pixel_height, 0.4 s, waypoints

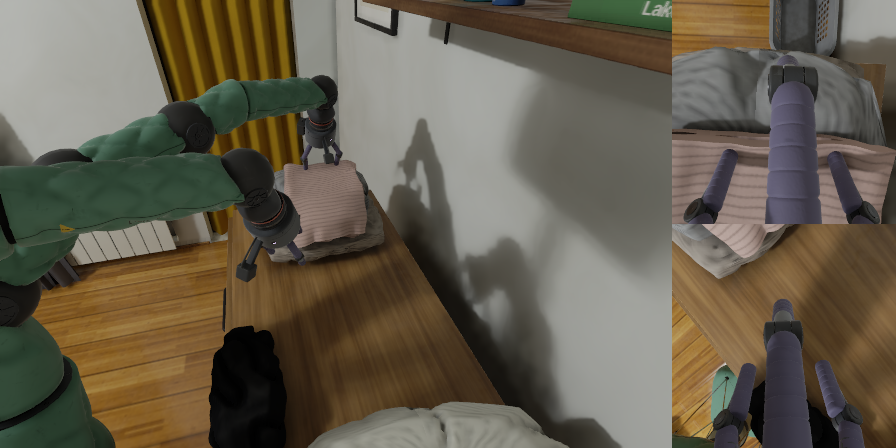R -103 433 519, 10 88 47, 99 -14 6, 64. L -64 460 952, -9 91 41, 74 -21 64, 92. Camera 645, -2 59 81, 100 3 0

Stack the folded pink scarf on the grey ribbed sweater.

R289245212 L317157182501500500499
